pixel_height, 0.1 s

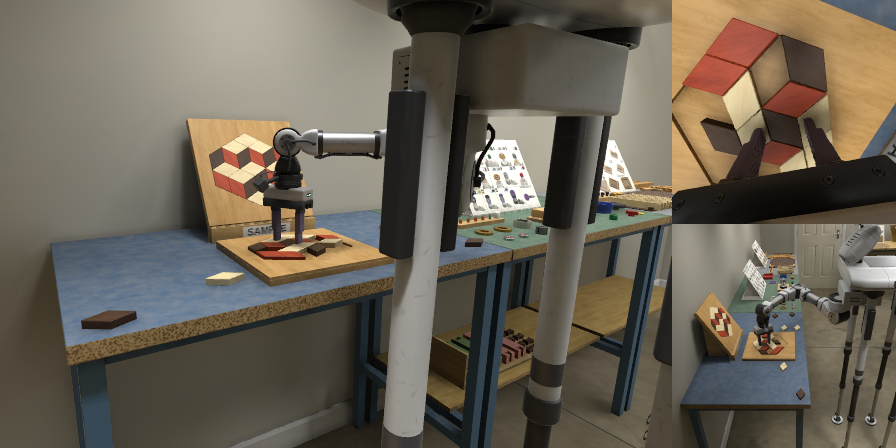R -109 260 1024, 0 100 0, -90 0 44, 50. Base. Camera 300, 1 21 98, 100 -2 0

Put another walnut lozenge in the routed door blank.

R287234045500500500503 B500500500
